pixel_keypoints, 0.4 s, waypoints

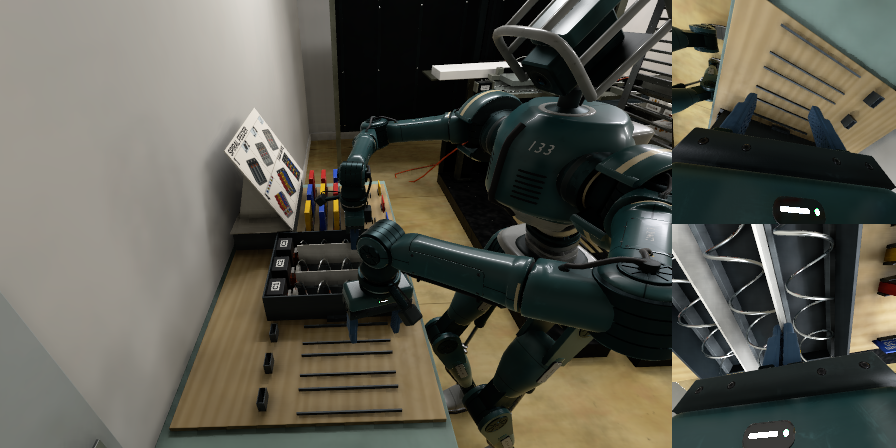R 51 55 959, 5 84 55, -1 -55 84, 2. L 72 199 657, 1 81 59, -96 16 -21, 72. Base. Camera 678, -5 -84 -55

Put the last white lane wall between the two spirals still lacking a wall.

R516477506518535509517530502 L541589500515664501559649499 B500500500
